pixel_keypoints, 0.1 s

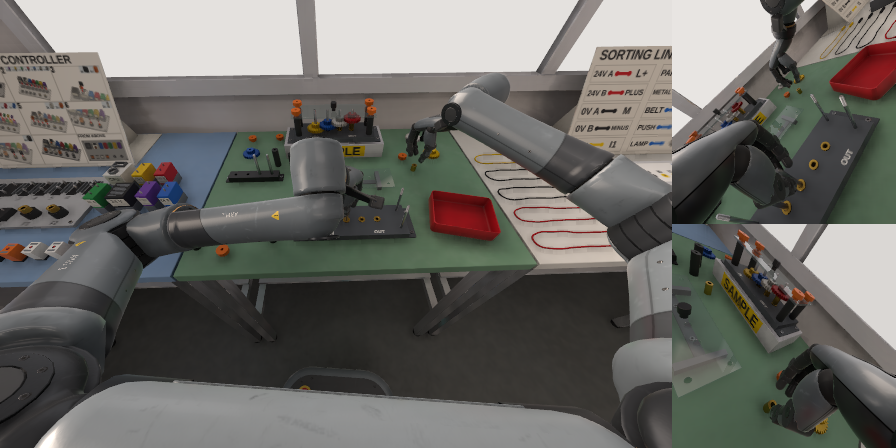R 242 -206 664, 0 63 77, -43 -70 57, 21, tips 17 28 123, 25 66 125, 6 65 124, -13 40 67. L 28 -41 519, 1 58 82, -34 77 -54, 14, tips 17 -32 123, 25 -62 124, 6 -62 125, -13 -40 65. Base. Camera 1250, 0 -62 -78

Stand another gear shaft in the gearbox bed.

R593334500585402496575389504t500500500i500500500m500500500r500500500 L513410495509481492514463499t500501500i500500500m500499500r500500501 B500500500
